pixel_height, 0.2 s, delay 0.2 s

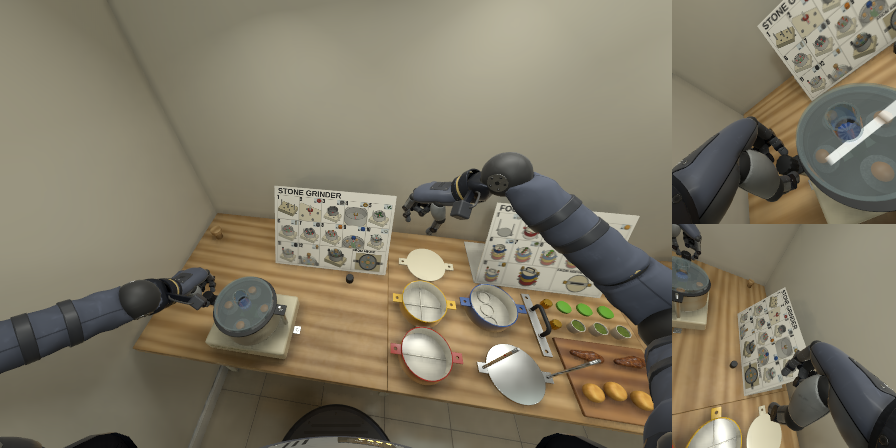R 200 456 402, 0 100 0, -71 0 70, 27, tips 14 18 124, 15 75 126, 6 44 74, -10 40 66, -22 39 60. L -352 653 310, 1 100 -1, -11 -1 -99, 15, tips 17 -26 124, 15 -67 125, 7 -44 70, -10 -42 62, -22 -40 56. Base. Head 0 49. Camera 833, 0 75 66, 100 0 0

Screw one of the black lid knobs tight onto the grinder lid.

R418223377500500500501t499499500i500500500m500500500r500500500l500500499 L208295179500500500485t497485497i502516497m500500500r500500500l500500500 B500500500 E499500
